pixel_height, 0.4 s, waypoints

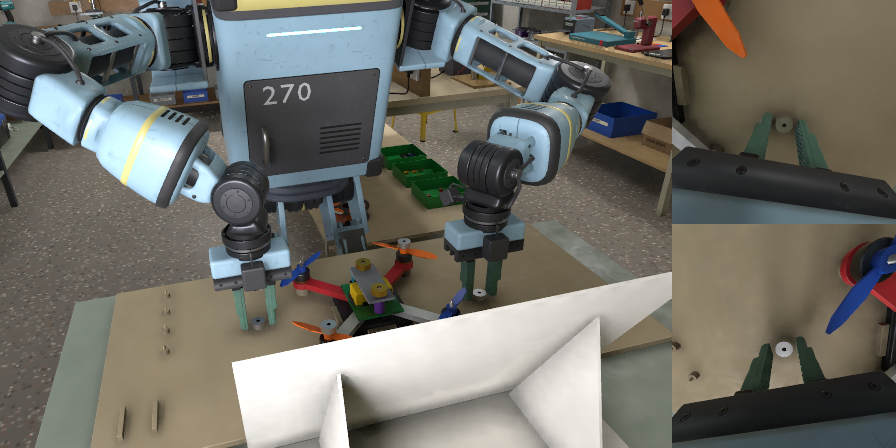R -141 497 673, 0 100 0, 97 0 26, 31. L 209 497 728, 0 100 0, 97 0 26, 31. Base. Camera 525, -2 45 89, 100 4 0

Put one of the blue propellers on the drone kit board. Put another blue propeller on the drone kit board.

R260276092500512500503 L478258093500512500503 B500500500
